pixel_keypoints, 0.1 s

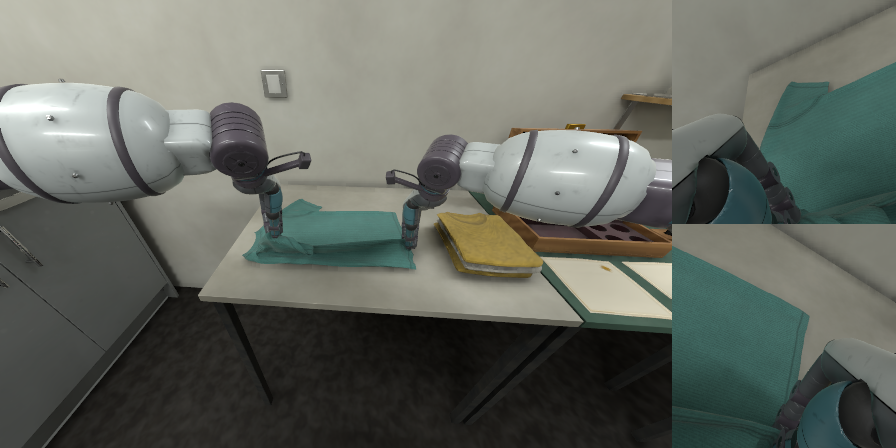R 204 49 629, -6 94 32, 20 -31 93, 0, tips 20 55 154, 29 69 156, 6 59 154. L -150 11 554, 3 88 48, 24 46 -85, 0, tips 20 -51 154, 29 -61 154, 5 -61 154. Base. Head 3 35. Camera 444, 0 -82 -57

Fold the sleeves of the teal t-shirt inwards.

R578462508571527498571522510t505533485i500474489m501493495 L432440534441511521440504531t505467485i499522490m502510495
